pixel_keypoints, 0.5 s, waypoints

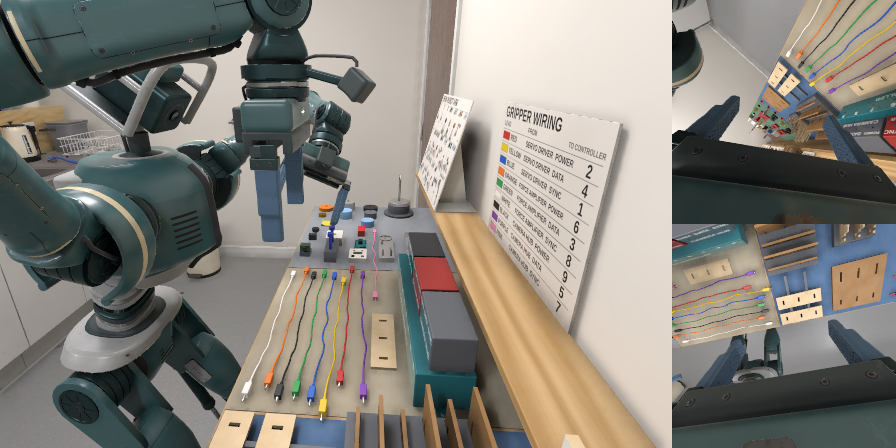R -57 -16 432, 1 93 36, -9 36 -93, 110. L -56 -32 727, -24 90 -37, 90 35 27, 110. Base. Camera 506, -1 -93 -36

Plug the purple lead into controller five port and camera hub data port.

R442311500 L491408587516492640460483707 B499500500
